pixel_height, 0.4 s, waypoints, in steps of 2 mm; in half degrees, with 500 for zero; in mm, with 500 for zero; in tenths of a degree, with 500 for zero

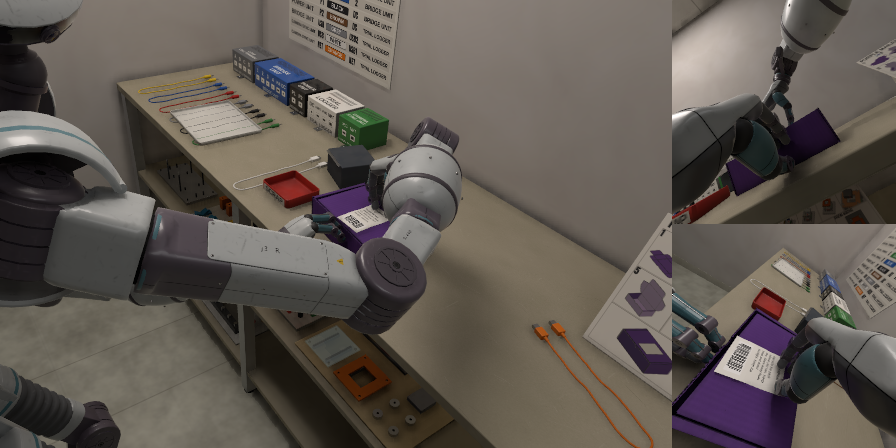R 159 752 1166, 0 100 0, -50 1 87, 20, tips 21 38 153, 31 78 155, 5 78 154. L 39 809 1078, 75 50 44, -42 87 -26, 24, tips 22 -36 153, 29 -80 155, 6 -80 154. Base. Camera 1697, 3 57 82, 100 -6 0

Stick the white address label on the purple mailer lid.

R385207469500500499502t500499501i500503501m500500500 L332243443500500500501t500500500i501499500m500500500 B500500500
